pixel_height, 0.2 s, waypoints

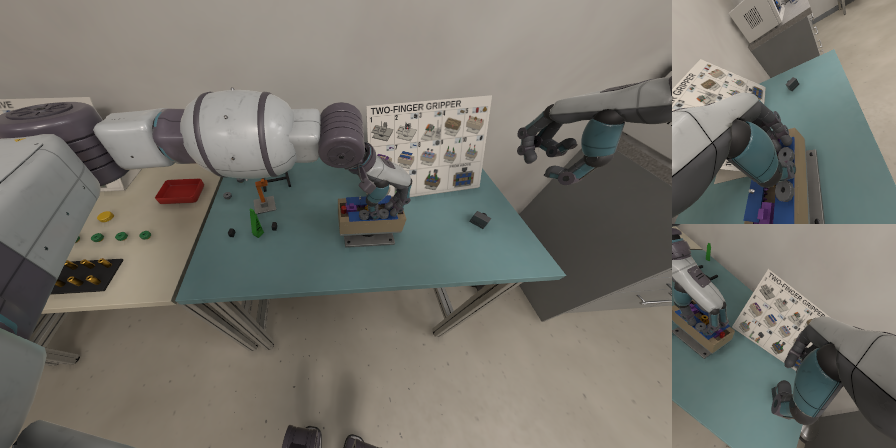R 382 261 348, 0 100 0, -26 0 97, 13, tips 24 34 133, 26 82 135, 9 54 93. L 125 429 398, 1 100 -1, -91 1 -42, 26, tips 22 -35 153, 34 -81 154, 9 -81 154. Base. Head 11 51. Camera 561, 0 77 63, 100 0 0

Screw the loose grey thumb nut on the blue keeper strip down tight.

R538168300500500500501t500500500i499501500m500500500 L383209131501454500501t500499500i500500500m500501500 B500500500
